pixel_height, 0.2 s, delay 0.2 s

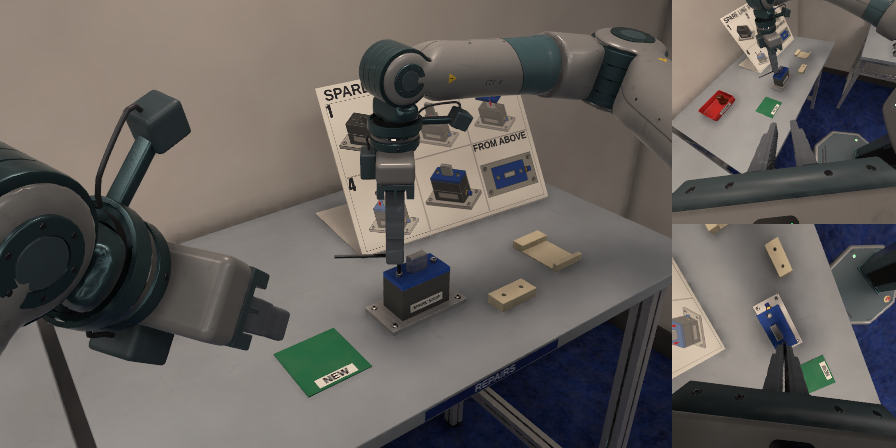R 58 476 749, -1 100 0, -7 0 -100, 4. L -81 308 395, 29 71 64, 91 0 -42, 24. Base. Camera 586, -3 49 87, 100 5 0

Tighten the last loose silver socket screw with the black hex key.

R395251108500610500496 L255317279 B500500500
